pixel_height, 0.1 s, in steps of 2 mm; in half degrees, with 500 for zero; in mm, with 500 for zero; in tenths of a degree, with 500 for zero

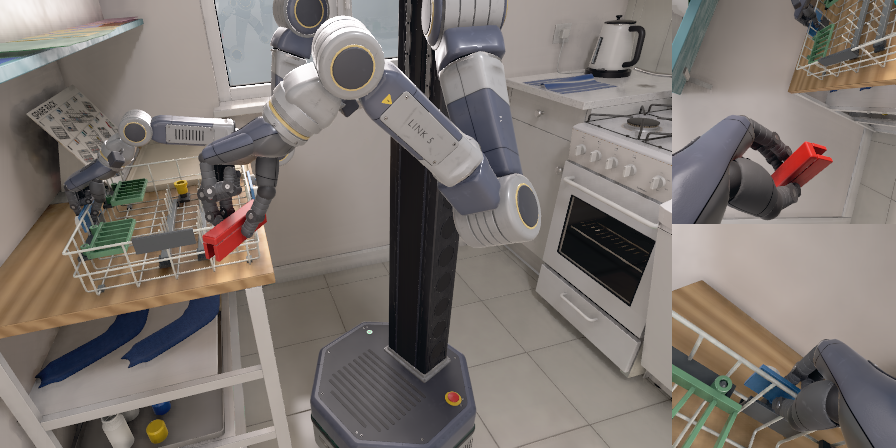R -587 422 822, -18 98 -5, -95 -19 -27, 0, tips 14 42 124, 16 56 126, 6 45 63, -10 43 56, -22 41 51. L -139 248 447, -23 93 -28, 92 11 -38, 15, tips 15 -31 124, 24 -60 126, 6 -61 125, -10 -43 56, -22 -41 51. Base. Camera 1328, -3 50 87, 100 6 0

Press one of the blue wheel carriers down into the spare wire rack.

R089218451501500498500t507540475i509459474m500500500r500500500l500500501 L234223540500500500485t503479493i498513495m500508496r500500500l501500500 B500500500
